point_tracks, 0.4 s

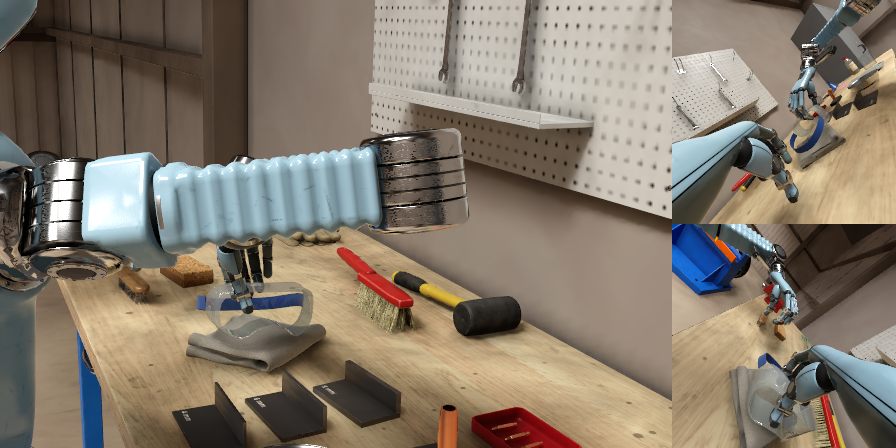R -131 103 1201, 18 94 28, -24 -23 94, 46, tips 16 60 128, 25 124 128, 6 121 128, -11 118 122, -27 121 106. L -308 58 1396, 30 95 12, -90 24 37, 40, tips 16 -61 127, 25 -118 127, 6 -117 127, -12 -118 123, -27 -120 106. Camera 498, 2 -97 -24
0: (224.7, 215.3, 1.167)
1: (246.0, 302.9, 1.169)
2: (239.7, 288.1, 1.232)
3: (0.016, 0.060, 0.128)
4: (0.025, 0.124, 0.128)
5: (0.006, 0.121, 0.128)
6: (-0.011, 0.118, 0.122)
7: (-0.027, 0.121, 0.106)
10: (124.1, 189.0, 1.382)
11: (133.5, 262.1, 1.407)
12: (163.2, 253.9, 1.385)
13: (0.016, -0.061, 0.127)
14: (0.025, -0.118, 0.127)
15: (0.006, -0.117, 0.127)
16: (-0.012, -0.118, 0.123)
17: (-0.027, -0.120, 0.106)

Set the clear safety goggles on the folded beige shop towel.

0: (224.5, 218.6, 1.168)
1: (244.9, 304.3, 1.178)
2: (240.0, 292.7, 1.226)
3: (0.016, 0.064, 0.128)
4: (0.025, 0.119, 0.128)
5: (0.006, 0.117, 0.127)
6: (-0.011, 0.117, 0.122)
7: (-0.027, 0.120, 0.106)
10: (124.2, 188.3, 1.382)
11: (133.8, 261.4, 1.407)
12: (163.2, 253.2, 1.385)
15: (0.007, -0.118, 0.127)
17: (-0.027, -0.121, 0.106)
